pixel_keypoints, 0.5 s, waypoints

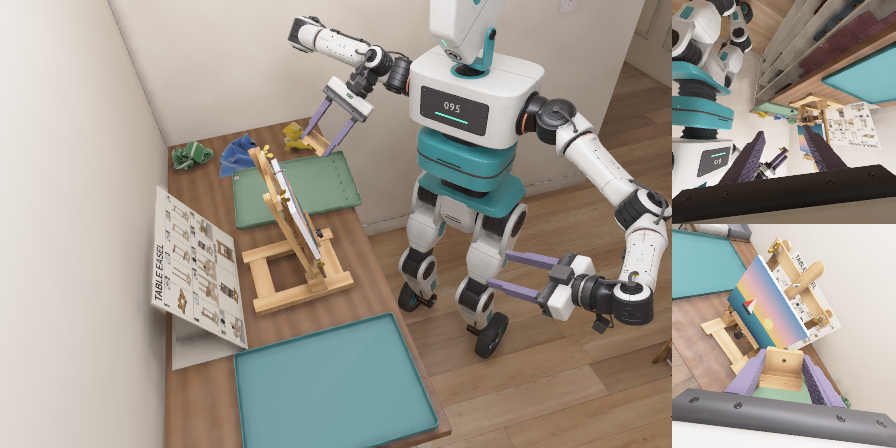R -52 -212 1244, -60 74 30, -77 -64 4, 63. L 363 99 1023, -60 -15 79, -63 70 -34, 70. Base. Camera 1042, -9 -72 -69

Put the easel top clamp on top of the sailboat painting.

R512322470485386454470355472 L717587500
